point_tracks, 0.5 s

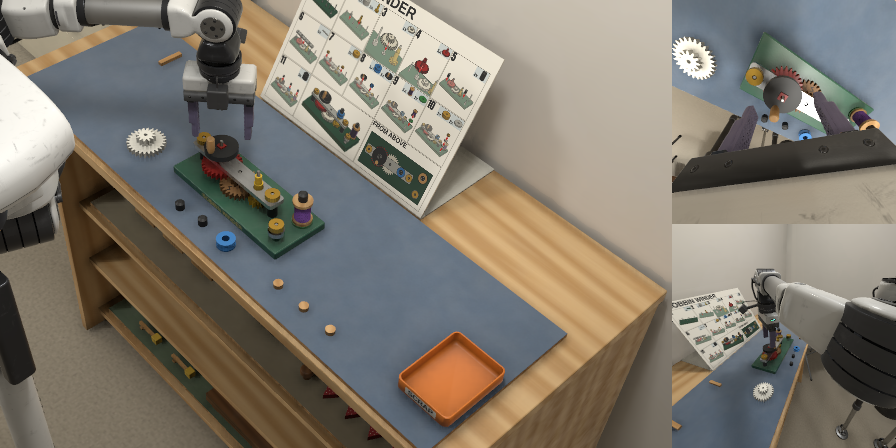R -188 -156 1680, -5 69 72, 100 6 1, 75. Base. Camera 1235, 5 -69 -72
0: (218.8, 69.7, 1.594)
1: (192.2, 126.4, 1.679)
2: (249.7, 130.0, 1.681)
base: (0.000, 0.000, 0.000)

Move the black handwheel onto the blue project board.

0: (219.1, 85.8, 1.619)
1: (193.8, 140.9, 1.704)
2: (248.7, 144.4, 1.706)
